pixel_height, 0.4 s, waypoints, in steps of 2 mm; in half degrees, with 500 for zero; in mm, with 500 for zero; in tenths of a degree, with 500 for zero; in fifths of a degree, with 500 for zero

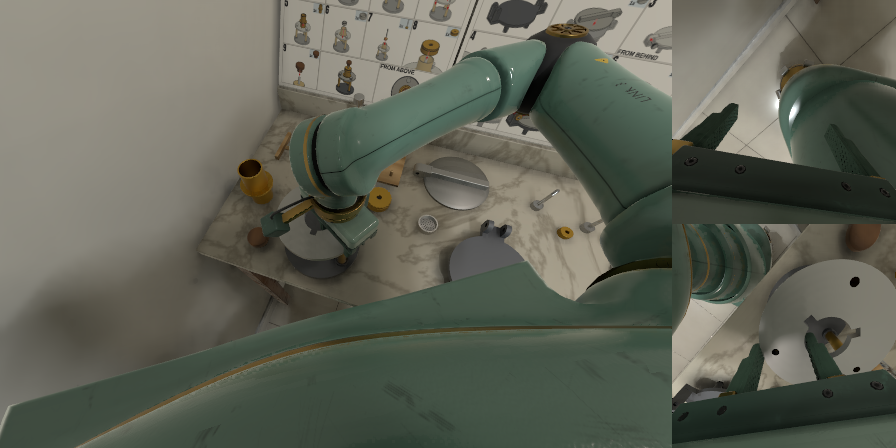R 3 400 171, 1 100 2, -64 -1 76, 52. L -240 883 -73, 0 100 0, 97 0 26, 110. Base. Head -15 64. Camera 1351, 0 90 44, 100 0 0

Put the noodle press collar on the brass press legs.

R337236475500500500515 L255374234 B500500500 E500500
